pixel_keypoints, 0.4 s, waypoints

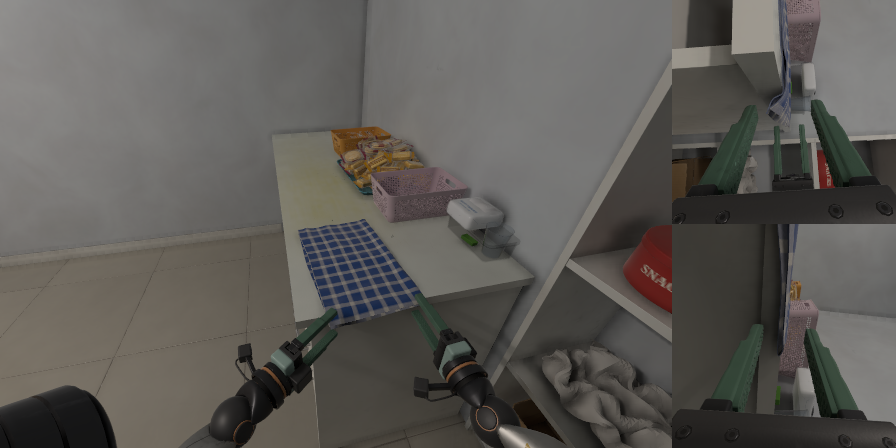R 182 184 610, -26 -51 82, -1 -85 -53, 42. L -10 209 573, 63 -41 66, -1 -85 -52, 54. Head 32 33. Camera 1237, 0 -84 -54

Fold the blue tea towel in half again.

R611690515577633512581604513 L456707515498626514498661513 E499500
